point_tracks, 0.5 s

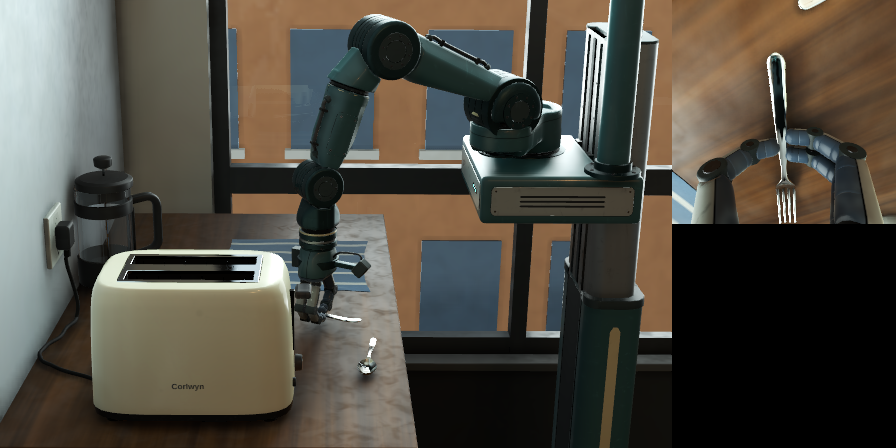R -28 153 1790, 0 95 32, -44 28 -85, 4, tips 0 -11 107, 10 8 108, -10 7 109. Camera 724, 1 -95 -32
0: (317.1, 247.8, 1.752)
1: (320.7, 315.8, 1.800)
2: (314.0, 321.2, 1.780)
3: (0.000, -0.011, 0.107)
4: (0.010, 0.008, 0.108)
5: (-0.010, 0.007, 0.109)

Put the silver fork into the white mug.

0: (316.3, 224.5, 1.739)
1: (320.0, 294.6, 1.783)
2: (311.3, 298.0, 1.769)
3: (0.000, -0.006, 0.105)
4: (0.010, 0.002, 0.106)
5: (-0.010, 0.002, 0.106)
